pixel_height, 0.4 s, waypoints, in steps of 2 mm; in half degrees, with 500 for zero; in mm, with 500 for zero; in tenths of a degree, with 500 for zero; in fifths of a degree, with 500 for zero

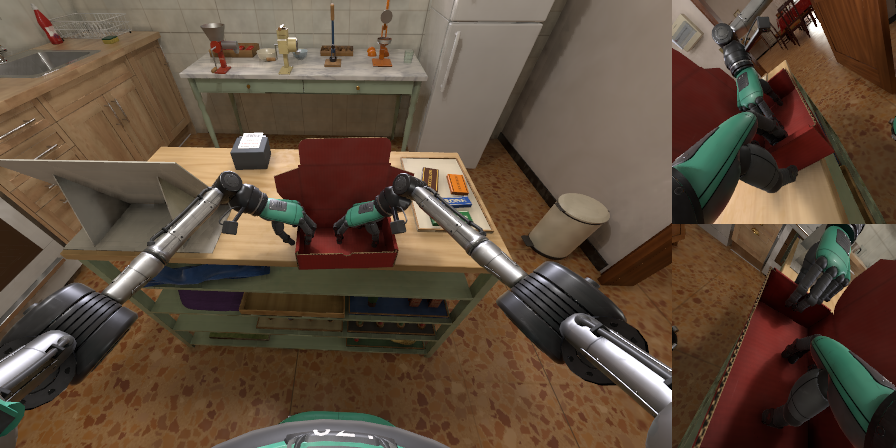R 58 558 453, -1 100 0, -98 -1 19, 80, tips 16 -1 124, 23 95 126, 6 93 124, -10 41 65, -21 39 59. L -97 526 430, 20 98 0, -98 20 -7, 26, tips 15 -26 124, 23 -67 126, 6 -67 126, -10 -41 65, -22 -39 59. Base. Head 2 45. Camera 1395, 0 73 68, 100 0 0

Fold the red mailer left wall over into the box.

R357245410498499498498t500502501i501498500m500501501r500500500l500500500 L299241429500500500499t500500500m501500499r499501501l500500500 B500500500 E499500
